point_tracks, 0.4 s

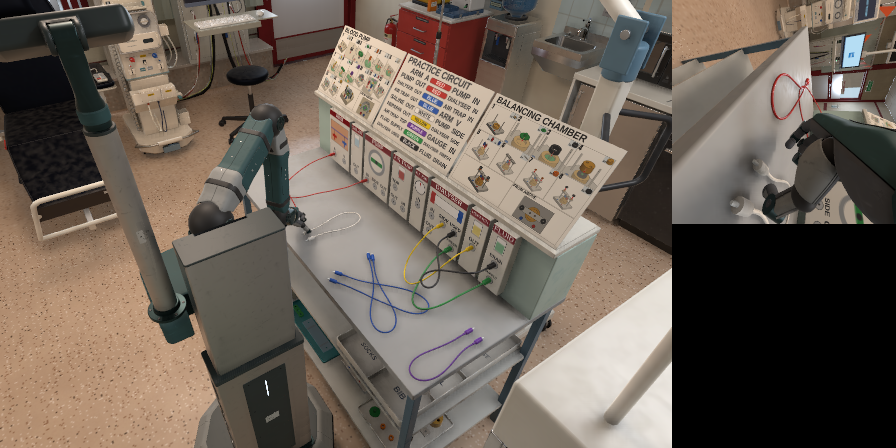R -111 5 1719, 62 45 64, -31 -61 73, 39, tips 15 9 115, 15 84 116, 6 43 74. Base. Camera 1978, 0 -77 -64
0: (285.2, 209.9, 1.642)
1: (308.5, 229.0, 1.697)
2: (304.6, 219.8, 1.740)
3: (0.015, 0.009, 0.115)
4: (0.015, 0.084, 0.116)
5: (0.006, 0.043, 0.074)
base: (0.000, 0.000, 0.000)

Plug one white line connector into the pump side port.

0: (285.2, 212.8, 1.653)
1: (308.4, 231.7, 1.708)
2: (304.5, 222.4, 1.751)
3: (0.015, 0.010, 0.116)
